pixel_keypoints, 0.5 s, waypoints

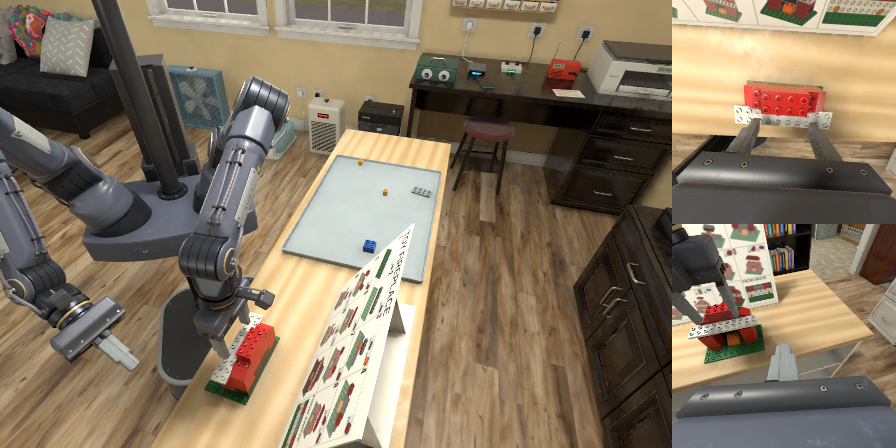R -372 253 676, 74 67 4, -49 58 -66, 0. L -202 220 738, 0 75 66, -34 63 -70, 69. Base. Camera 765, 0 -75 -66

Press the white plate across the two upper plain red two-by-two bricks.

R245641500301697503290715497 L389615517389699515411643514 B500500500
